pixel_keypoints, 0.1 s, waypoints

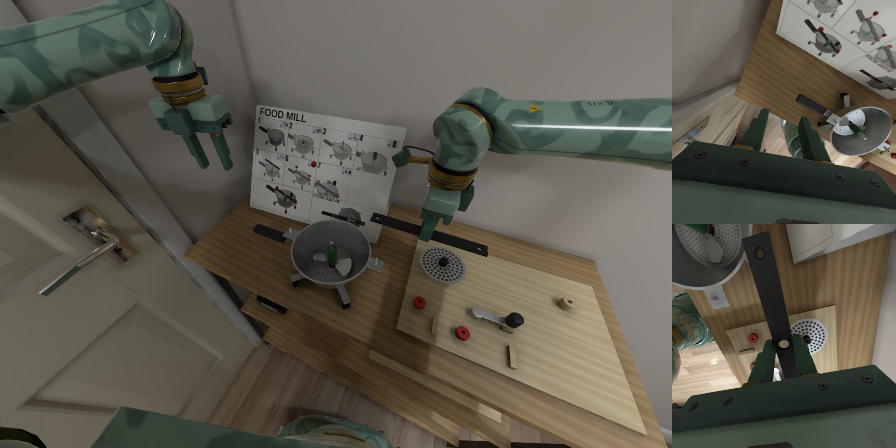R 184 11 456, 1 69 72, 41 -66 63, 25. L -247 -126 458, 1 68 73, 99 10 -10, 42. Base. Camera 494, 0 -69 -73

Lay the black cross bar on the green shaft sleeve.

R546424503536503520539494485 L351311500393408500365405499 B500500500
